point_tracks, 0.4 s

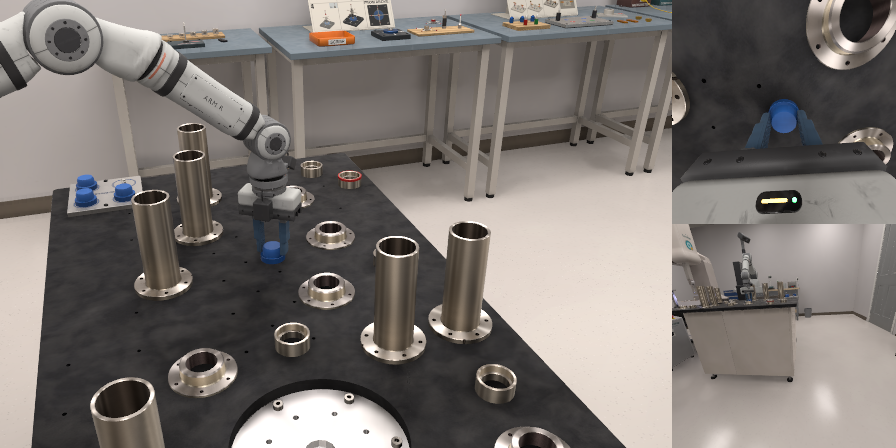R -124 44 1216, 0 89 46, 96 13 -25, 37. Base. Camera 1420, -1 -89 -46
0: (268.3, 189.3, 1.161)
1: (257.9, 243.3, 1.223)
2: (285.3, 247.3, 1.209)
base: (0.000, 0.000, 0.000)

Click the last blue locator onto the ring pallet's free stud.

0: (262.7, 164.5, 1.157)
1: (254.9, 220.2, 1.219)
2: (277.6, 223.3, 1.207)
